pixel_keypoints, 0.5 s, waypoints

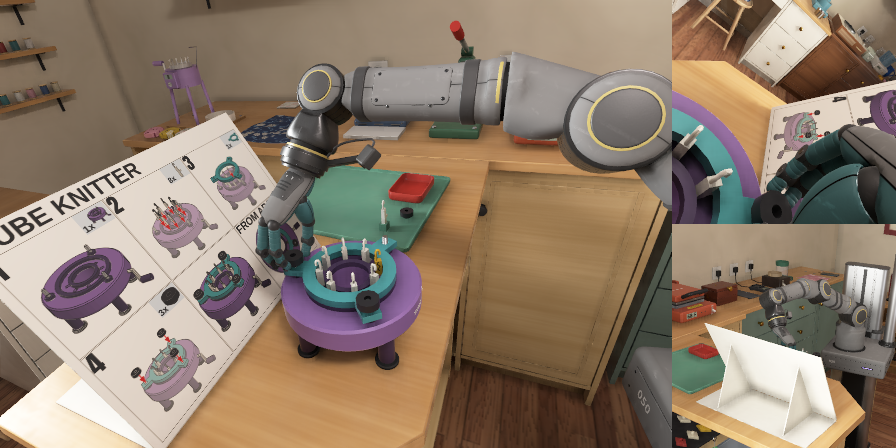R -58 43 523, 11 85 52, -73 42 -54, 23, tips 14 21 104, 18 57 106, 4 57 105. Base. Camera 425, -11 -85 -52

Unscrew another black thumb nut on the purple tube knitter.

R441426502473531508441560494t498494500i500508500m500508500
